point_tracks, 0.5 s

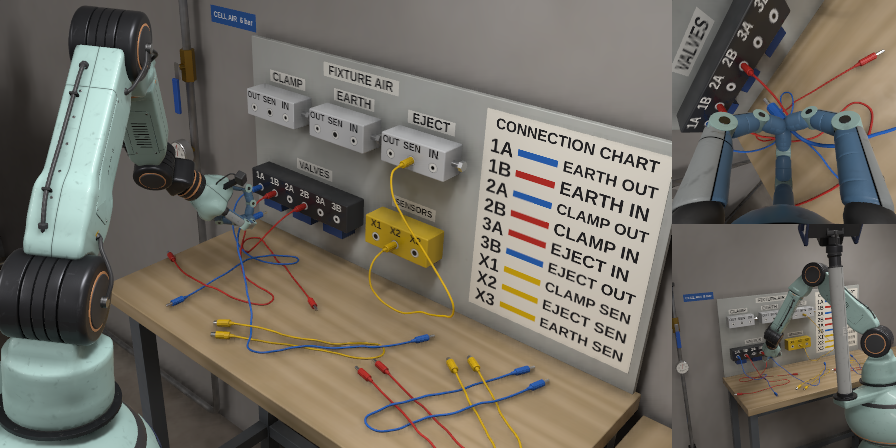R -176 -11 1608, 64 39 66, -37 91 -19, 1, tips 0 -7 130, 9 4 133, -8 4 133. Base. Camera 880, 0 -89 -46
0: (206.5, 193.2, 1.529)
1: (252.0, 212.9, 1.610)
2: (248.0, 222.2, 1.606)
3: (0.000, -0.007, 0.130)
4: (0.009, 0.004, 0.133)
5: (-0.008, 0.004, 0.133)
base: (0.000, 0.000, 0.000)

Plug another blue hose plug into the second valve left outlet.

0: (228.7, 185.1, 1.614)
1: (270.1, 202.5, 1.698)
2: (267.2, 211.0, 1.694)
3: (0.000, -0.003, 0.128)
4: (-0.001, 0.000, 0.125)
5: (0.001, 0.000, 0.126)
